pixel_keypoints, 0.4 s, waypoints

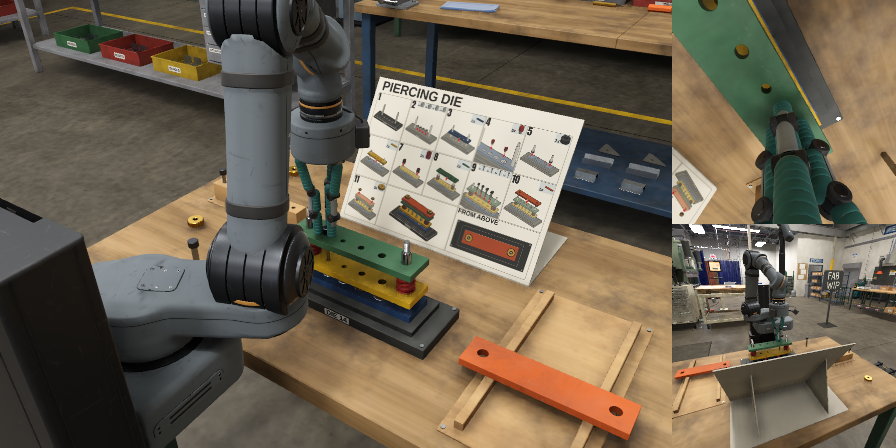R -16 3 1029, 3 84 54, -40 51 -76, 13. Base. Camera 686, -3 -85 -53

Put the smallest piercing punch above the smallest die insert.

R487408502494497500487510503 B500500500
